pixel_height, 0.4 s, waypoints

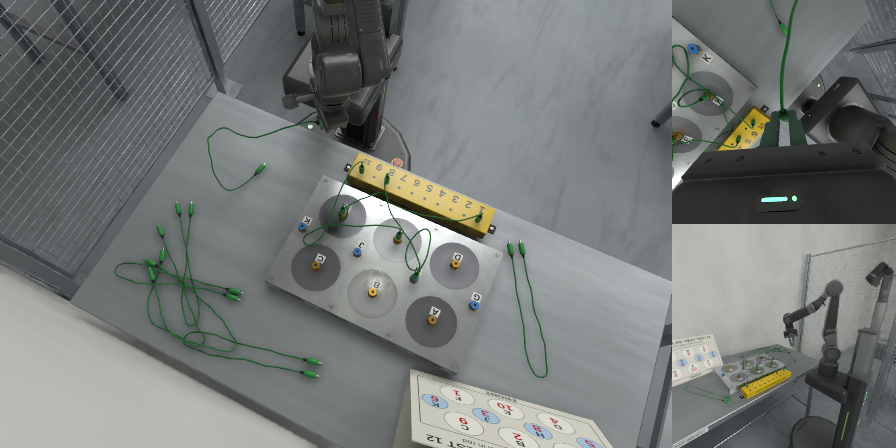R -34 954 645, -15 97 19, -37 -24 90, 12. Base. Camera 1195, 0 93 38, 100 0 0

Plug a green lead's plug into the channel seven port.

R368135233474499527488 B500500500
